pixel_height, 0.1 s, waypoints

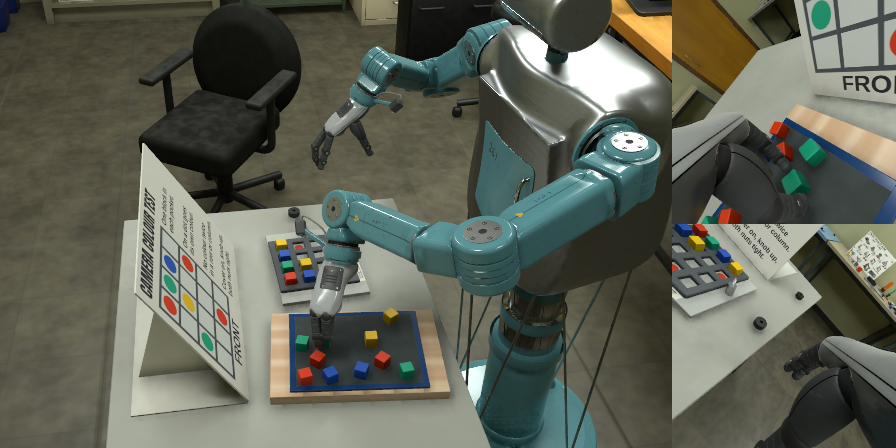R 35 946 1514, 10 99 3, -95 11 -30, 96, tips 15 -12 123, 21 106 124, 4 106 125. L -4 975 980, 0 100 0, 22 0 98, 17, tips 15 -24 124, 16 -69 125, 7 -44 74. Base. Camera 1024, 1 60 80, 100 -2 0

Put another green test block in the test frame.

R344157077t500500500 L323333049500502500493t500496500i500506500m500500500 B500499500
